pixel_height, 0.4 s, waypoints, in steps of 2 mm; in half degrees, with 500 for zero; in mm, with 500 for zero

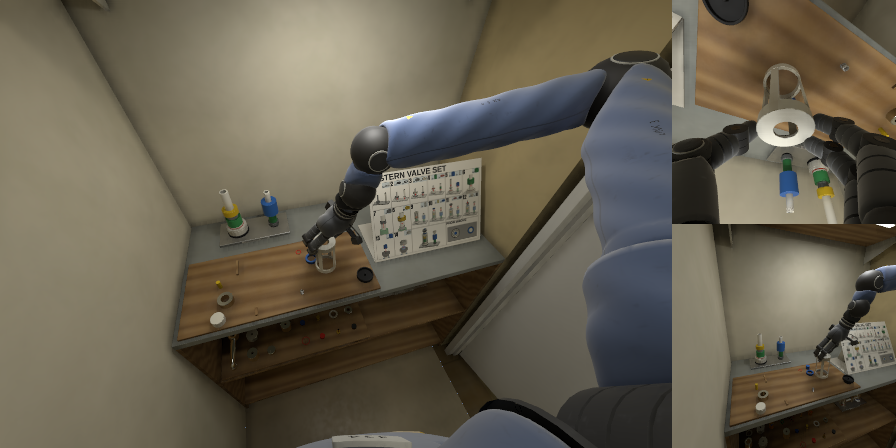R -38 569 513, -32 91 28, -77 -7 -63, 58, tips 0 -41 176, 15 43 178, -15 37 177. Camera 1539, 0 70 71, 100 0 0

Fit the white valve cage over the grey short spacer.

R280203530500484499485t500514498i500486498m500493499
